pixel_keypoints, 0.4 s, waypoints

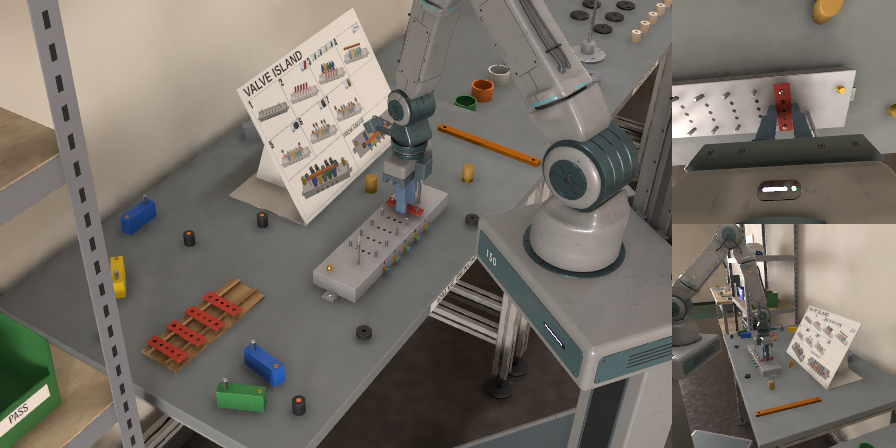R 136 -42 1837, 0 79 62, 55 -51 66, 21. Base. Camera 1148, 0 -79 -62

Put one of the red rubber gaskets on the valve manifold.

R571394502565473506570466498 B500500500
